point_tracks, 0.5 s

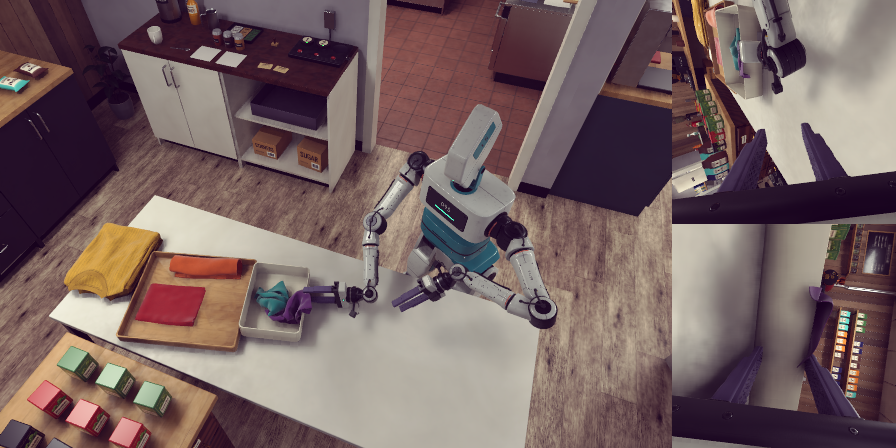R -116 293 1929, -98 2 18, -15 -65 -75, 63. L 239 309 1758, -80 51 33, 56 42 71, 51. Base. Camera 1721, -1 -64 -77
0: (335.5, 293.8, 1.907)
1: (309.0, 299.0, 1.960)
2: (305.1, 288.3, 1.898)
10: (425.6, 289.9, 1.719)
11: (402.6, 307.4, 1.784)
12: (393.9, 301.8, 1.733)
base: (0.000, 0.000, 0.000)

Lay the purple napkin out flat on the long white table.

0: (335.4, 294.3, 1.914)
1: (309.3, 300.0, 1.970)
2: (304.9, 288.7, 1.904)
10: (425.1, 290.1, 1.718)
11: (402.2, 307.6, 1.783)
12: (393.4, 302.0, 1.732)
